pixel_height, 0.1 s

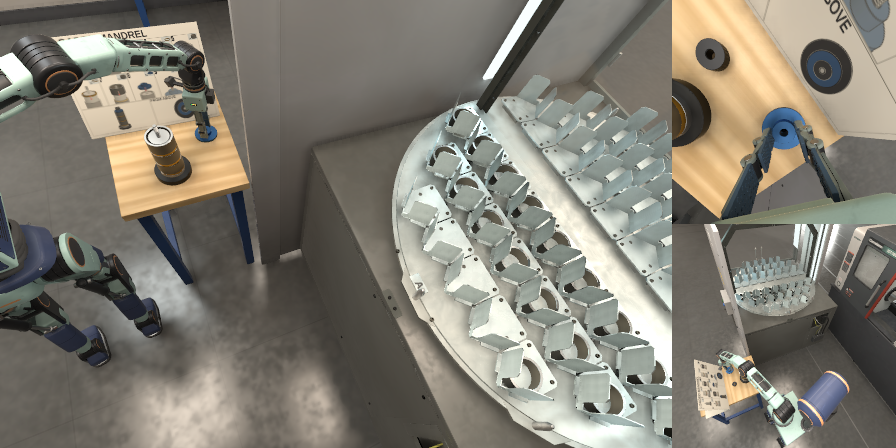R -321 997 874, -2 100 0, -1 0 100, 37. Base. Camera 1032, 12 88 47, 99 -14 0

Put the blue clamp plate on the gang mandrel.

R203122054499499499490 B500500500
